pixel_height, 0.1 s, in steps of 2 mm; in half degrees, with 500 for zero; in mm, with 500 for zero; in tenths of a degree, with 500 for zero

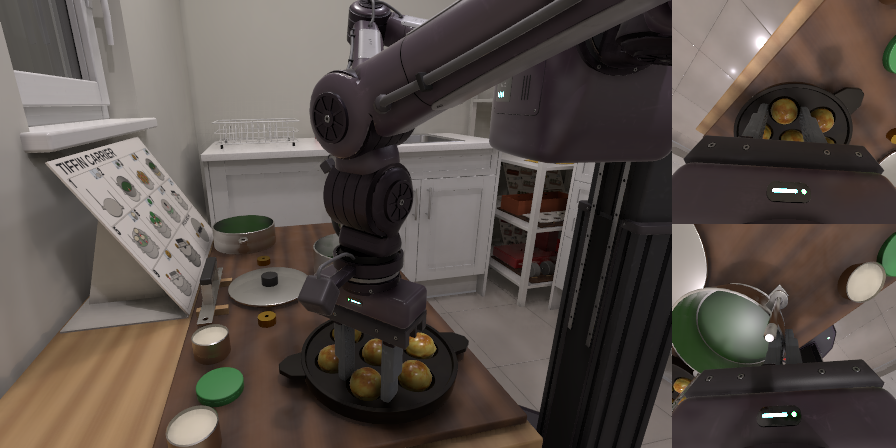R 56 266 712, 0 100 0, 42 0 91, 4. L 30 291 341, 0 100 0, -79 0 61, 45. Base. Camera 1115, -1 31 95, 100 2 0

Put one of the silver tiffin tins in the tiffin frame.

R365242420499500500496 L366375412 B500500500
